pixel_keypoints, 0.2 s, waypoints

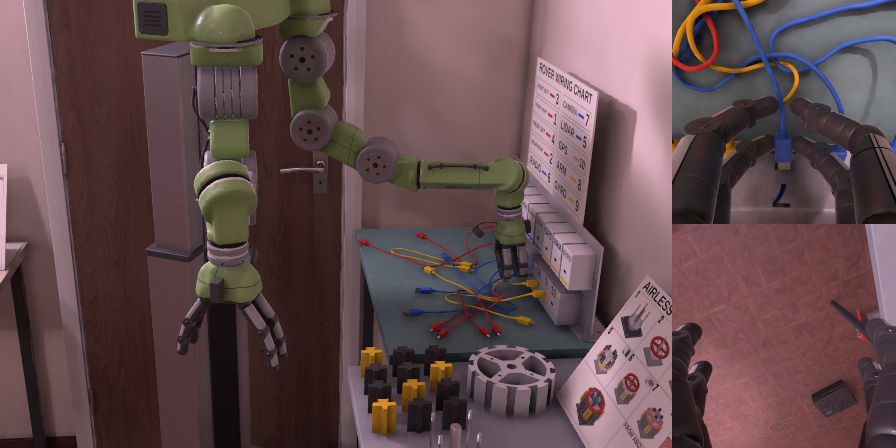R -159 190 1301, -1 93 37, 96 12 -27, 126, tips 18 -74 147, 18 74 147, -18 74 147, -18 -74 147. L 427 120 2078, 10 92 38, -10 -37 92, 8, tips 18 12 147, 18 -12 147, -18 -14 147, -18 14 147. Base. Camera 918, 1 -93 -37

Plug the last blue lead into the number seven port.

R393577501353673500440694501 L675505500673567502677576499t500500500i500499500m500506498r500494498 B500500500
